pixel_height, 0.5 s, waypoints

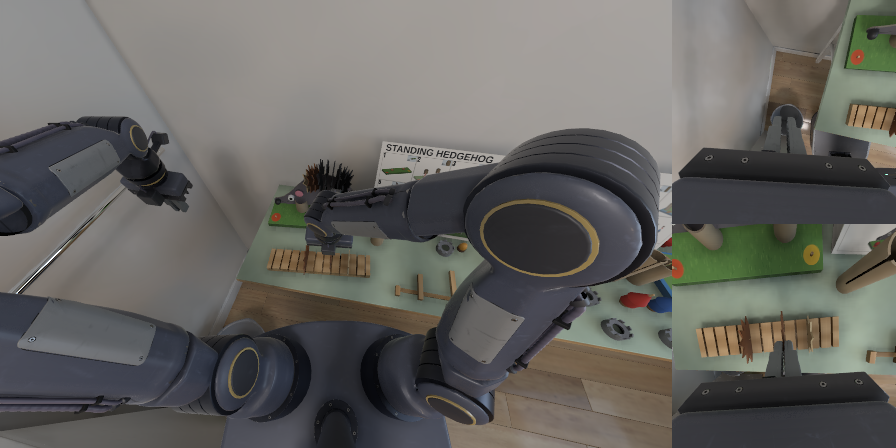R -13 552 315, 2 97 24, 100 0 -8, 2. L -399 443 370, -12 98 16, 99 14 -8, 7. Base. Head 0 54. Camera 682, 0 81 58, 100 0 0

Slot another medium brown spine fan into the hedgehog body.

R333226208502500511498 L179205239500500500501 B500500500 E500500
